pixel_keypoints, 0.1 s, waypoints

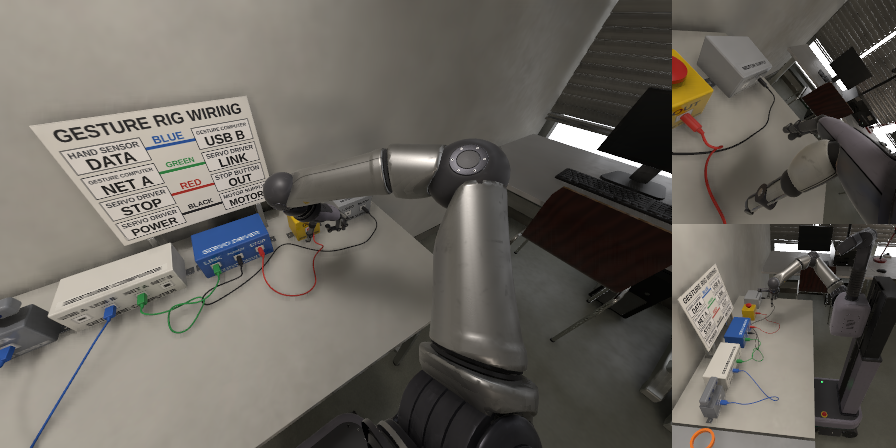R -26 20 585, -3 70 72, 86 -35 37, 81, tips 12 -11 103, 20 89 104, 5 89 105, -8 34 55. Base. Camera 559, 0 -72 -69

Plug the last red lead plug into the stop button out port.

done
